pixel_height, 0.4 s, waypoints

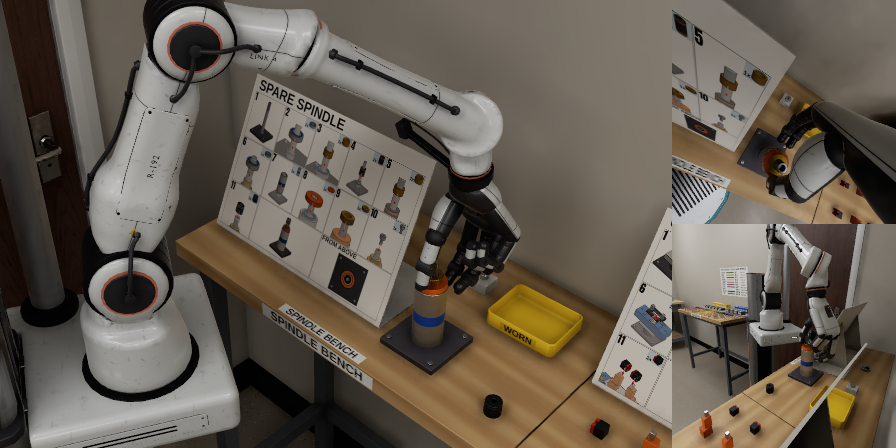R 172 945 1134, -36 88 -31, 66 48 58, 65, tips 21 23 176, 34 109 178, 9 109 178, -14 57 94, -30 56 84. Base. Camera 1078, 0 60 80, 100 -1 0

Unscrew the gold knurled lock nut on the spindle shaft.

R456275133500500500491t501503500r500500500l500500500 B500500500
